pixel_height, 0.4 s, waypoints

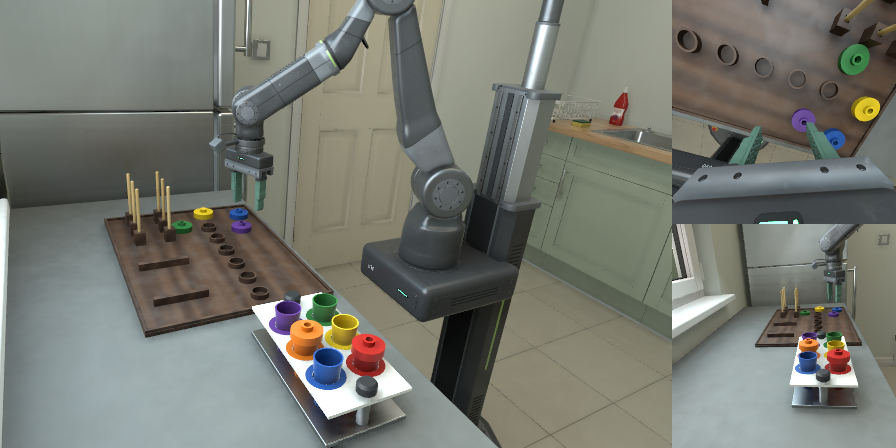R -167 422 1100, 0 100 0, -80 1 60, 62. Base. Camera 523, 4 39 92, 100 -9 0

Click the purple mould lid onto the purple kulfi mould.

R240204075500503500500 B500499500
